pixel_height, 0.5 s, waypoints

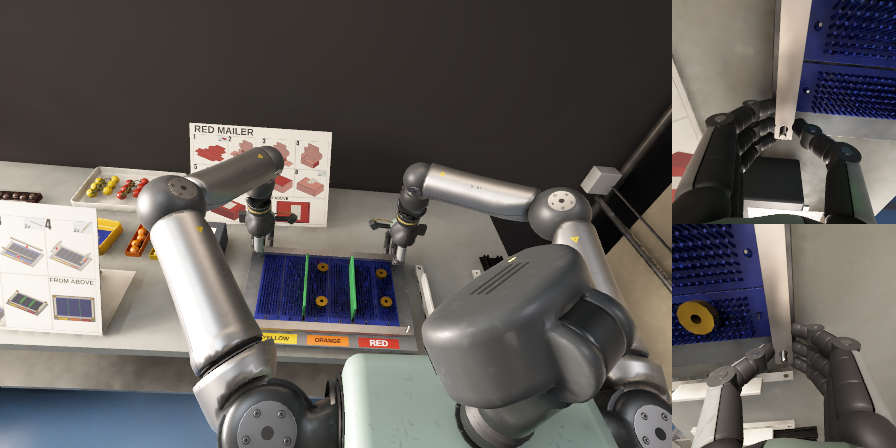R 257 777 716, 0 100 4, 0 -4 100, 16, tips 0 -19 144, 23 15 146, 0 16 147, -23 15 146. L -126 778 711, -1 100 2, 1 2 -100, 17, tips 0 18 144, 23 -16 146, 0 -16 146, -23 -15 146. Base. Camera 806, 7 68 73, 99 -11 0

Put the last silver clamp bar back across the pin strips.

R393258018500500500485t500519492i500491497m500490496r500491497 L260249017500500500485t500483492i500509497m500509497r500509496 B500500500
